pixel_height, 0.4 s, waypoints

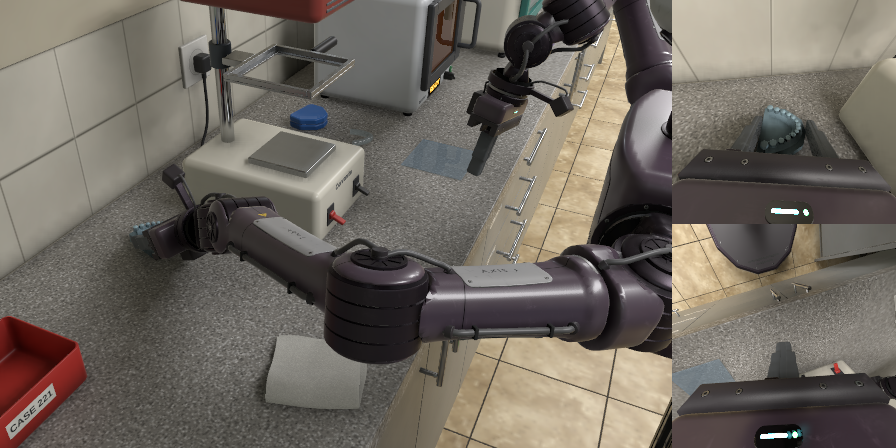R 235 524 925, -24 97 -8, -55 -21 -81, 0. L -280 626 873, -64 49 60, 68 0 73, 62. Camera 647, 1 57 82, 100 -2 0

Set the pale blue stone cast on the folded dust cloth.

R475165124499500500500 L157229027500501500490
